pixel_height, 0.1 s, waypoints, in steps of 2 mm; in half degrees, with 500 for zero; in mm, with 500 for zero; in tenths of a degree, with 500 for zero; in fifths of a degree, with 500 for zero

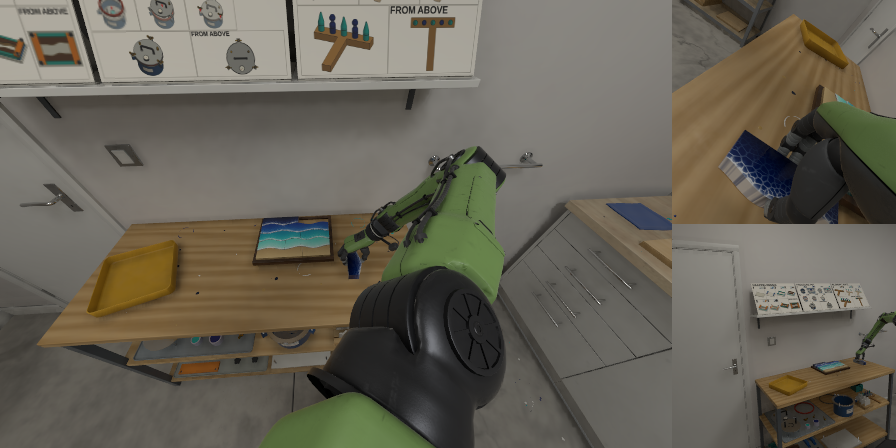R 65 679 473, 0 100 0, -100 0 -4, 43, tips 13 18 124, 24 76 125, 6 76 125, -10 43 56. Base. Head -57 46. Camera 1614, 0 72 70, 100 0 0

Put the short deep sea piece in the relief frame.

R353260467500500500485t504539486i498478494m499479493r500500500 B532498417 E501500
